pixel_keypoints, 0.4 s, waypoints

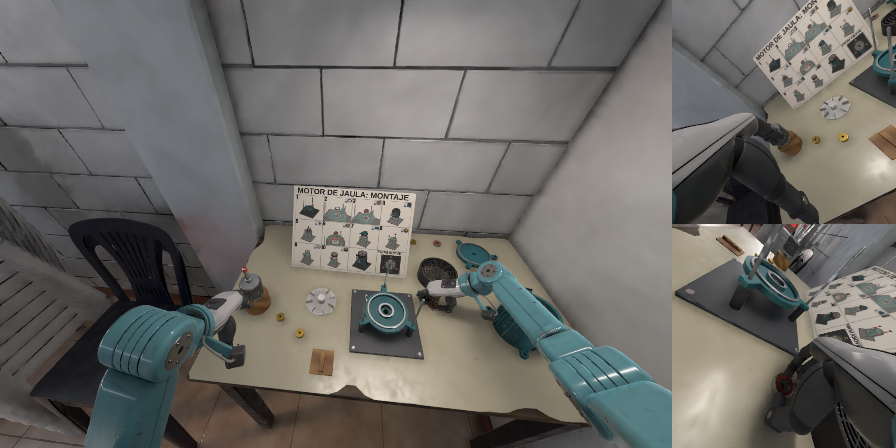R 312 266 724, 0 77 63, -89 -29 36, 15, tips 17 25 107, 17 67 108, 6 43 65. L -202 221 465, 0 78 63, 4 63 -78, 96, tips 15 12 123, 21 -106 124, 4 -106 125. Base. Camera 1430, 0 -78 -63

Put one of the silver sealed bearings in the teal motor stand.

R610576465601613472594610465t500506498i501492497m500501497
